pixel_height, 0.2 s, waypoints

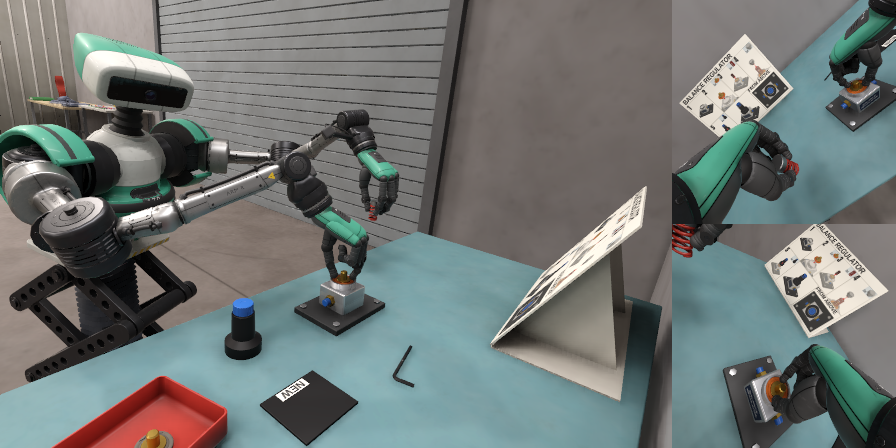R 37 318 686, 0 100 0, 100 0 -5, 10, tips 15 29 125, 15 66 126, 7 43 68, -10 42 60, -22 41 55. L 108 246 904, 0 100 0, -70 0 72, 14, tips 15 -31 123, 21 -60 125, 3 -61 126, -12 -53 122, -28 -55 109. Camera 399, 2 31 95, 100 -7 0

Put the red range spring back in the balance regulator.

R343270085500500500501t500499500i500499500m500500502r500500502l500499502 L373207153500500500486t501491498i500504499m500507497r500500500l500500500
